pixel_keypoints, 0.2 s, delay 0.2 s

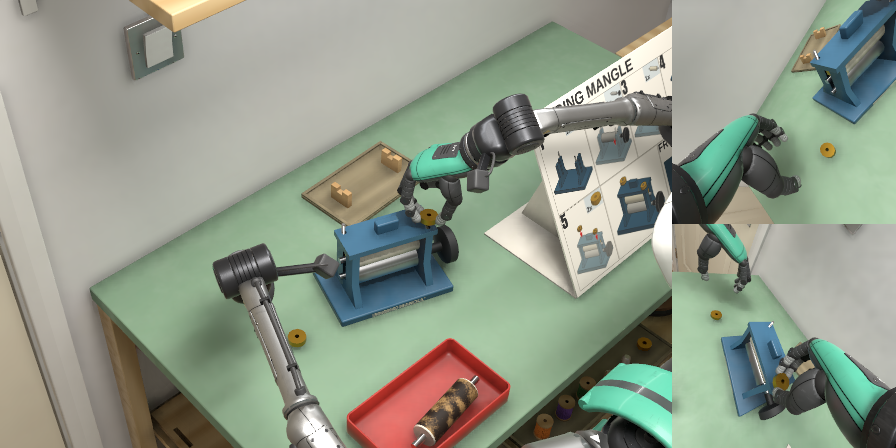R 137 -13 1446, -1 71 70, -91 -30 29, 19, tips 14 29 124, 23 62 125, 6 64 125, -10 43 56, -22 42 51. L -110 122 1395, -1 71 70, 14 69 -71, 56, tips 15 -11 124, 21 -82 126, 4 -82 125, -13 -83 121, -28 -85 109. Base. Camera 1967, 1 -71 -70

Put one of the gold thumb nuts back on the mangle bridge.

R597395501598491503584483500t501516495i499494498m500489495r500500500l500500500 L418539500424655501420598499t500500500i500500500m500500500r500500500l500500500 B500500500
